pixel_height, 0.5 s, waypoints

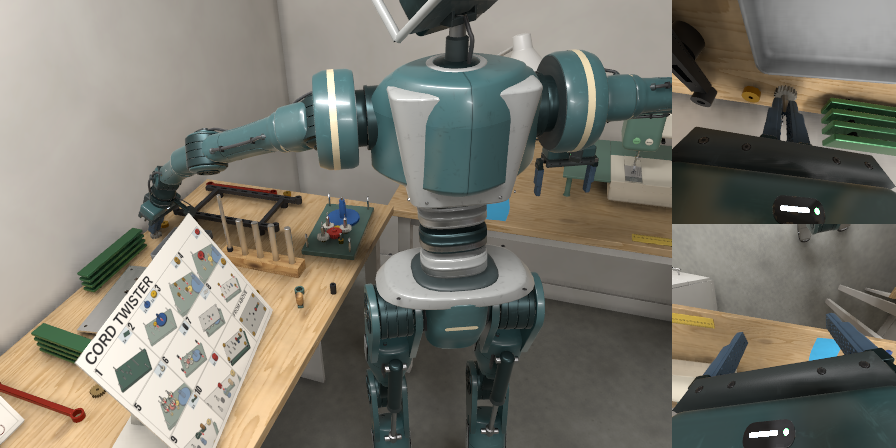R 508 720 1191, 0 100 0, -100 0 -3, 110. L -579 838 1312, -44 87 23, -47 0 -88, 9. Base. Camera 869, -4 55 83, 100 7 0

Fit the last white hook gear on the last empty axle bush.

R561187149 L152219056500500500499 B500500500
